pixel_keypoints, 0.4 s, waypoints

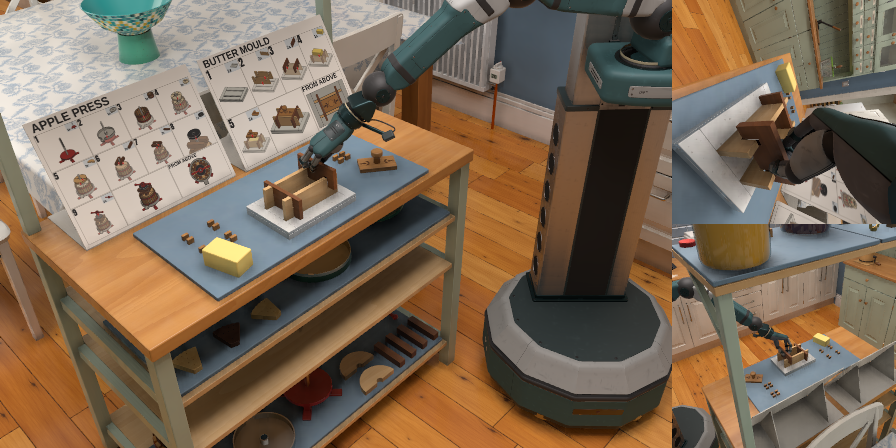R -50 -136 1657, -35 48 80, -72 41 -56, 5, tips 15 34 124, 21 53 126, 4 55 126. Base. Camera 961, -4 -81 -59

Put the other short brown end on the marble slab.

R495369501480411500474415502t503515496i499487494m500497499
